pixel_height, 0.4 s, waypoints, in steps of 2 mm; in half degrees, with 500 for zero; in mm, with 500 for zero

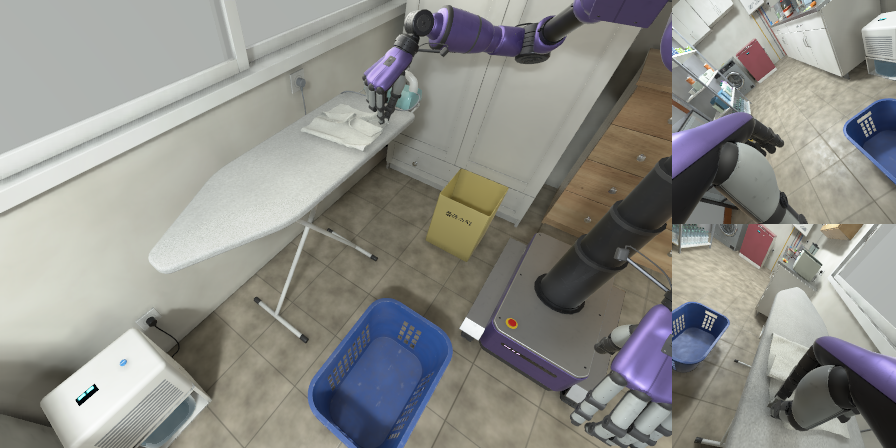R 183 682 1172, 0 100 1, -80 0 -60, 0, tips 26 67 219, 29 94 221, 11 79 109, -18 75 98, -39 73 89. L 586 800 215, 0 100 0, 62 0 78, 168, tips 26 18 216, 37 -182 218, 7 -183 219, -22 -184 213, -49 -181 180. Camera 1591, -1 75 66, 100 1 0

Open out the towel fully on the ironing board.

R383116455500500500503t500488498i497516500m500498515r500497513l502495511 L594381396i500500500m500500500
